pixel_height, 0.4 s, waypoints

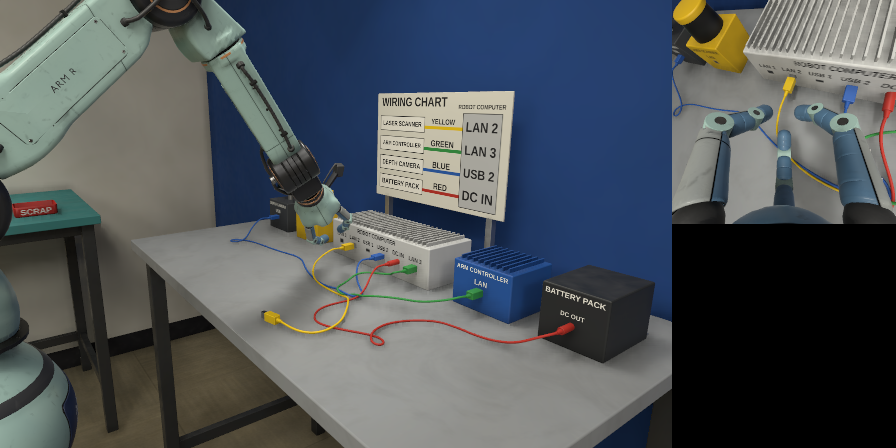R -14 276 1072, 25 64 72, 43 60 -68, 30, tips 0 -23 146, 19 11 147, -20 12 147. Base. Camera 381, 0 24 97, 100 0 0

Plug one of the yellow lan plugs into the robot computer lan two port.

R328230097461489468501t500500500i500500500m501499500 B500500500
